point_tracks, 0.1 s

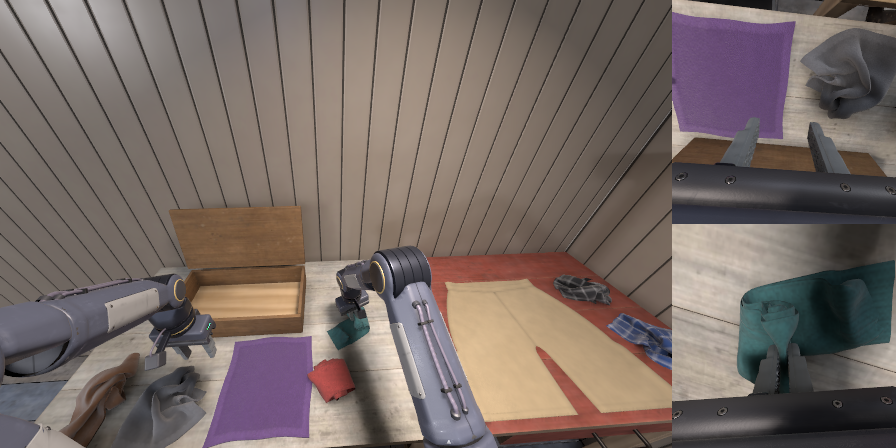R 67 348 848, 10 80 60, -91 32 -27, 8. L -339 318 555, 1 83 56, -100 5 -6, 51. Base. Camera 796, 0 -83 -56
0: (350.8, 296.0, 0.776)
1: (356.1, 313.4, 0.852)
2: (349.5, 316.6, 0.844)
10: (179.1, 323.6, 0.487)
11: (183.5, 352.4, 0.553)
12: (213.1, 350.2, 0.557)
base: (0.000, 0.000, 0.000)

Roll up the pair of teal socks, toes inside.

0: (357.7, 292.0, 0.776)
1: (358.1, 311.9, 0.847)
2: (352.0, 313.8, 0.839)
